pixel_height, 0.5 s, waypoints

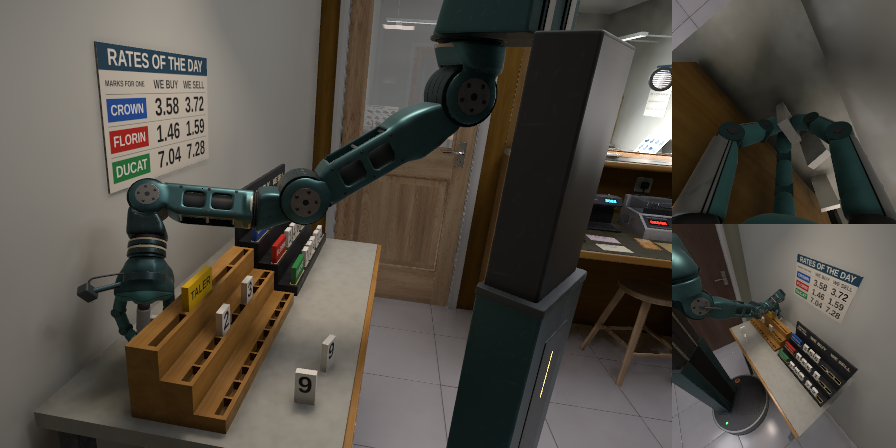R -306 450 651, -10 99 2, -33 -5 94, 11, tips 0 -12 151, 16 9 153, -10 6 151. Base. Camera 503, 2 31 95, 100 -7 0

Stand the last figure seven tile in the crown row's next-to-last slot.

R143335059500500500489t500505497i488493494m507496496 B500500500
